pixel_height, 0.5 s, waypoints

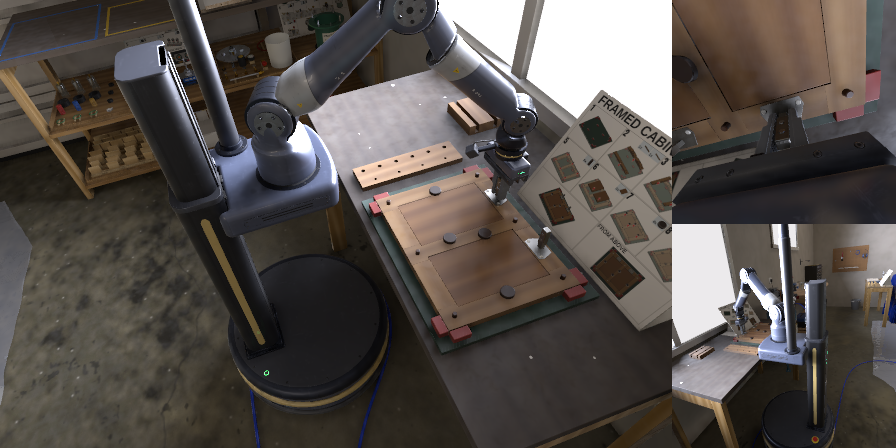R 324 796 794, 0 100 0, -31 0 95, 15. Base. Camera 846, -8 74 67, 99 10 0

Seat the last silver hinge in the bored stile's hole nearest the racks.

R498193043500500500485
